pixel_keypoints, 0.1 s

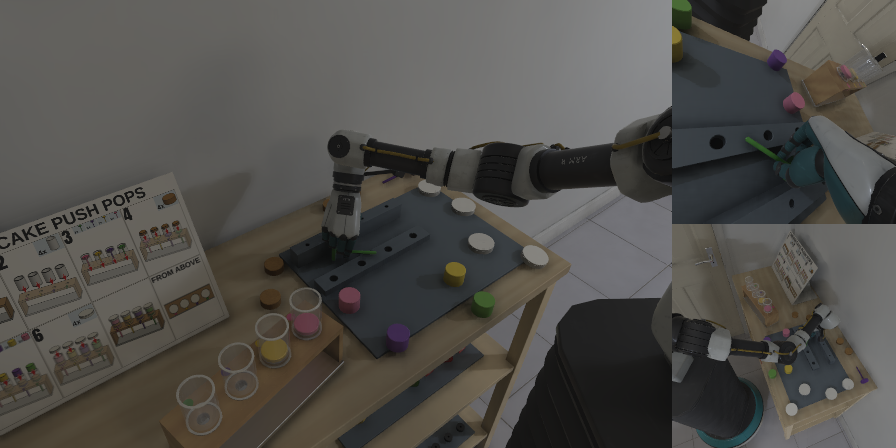R 22 58 1119, -8 71 70, -10 69 -71, 0, tips 15 37 124, 16 54 125, 6 44 67, -10 40 59, -21 39 54. Base. Camera 803, 1 -76 -65

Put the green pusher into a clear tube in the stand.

R514477498t501509497i501491497m500500498r500501498l500501499 B500500500
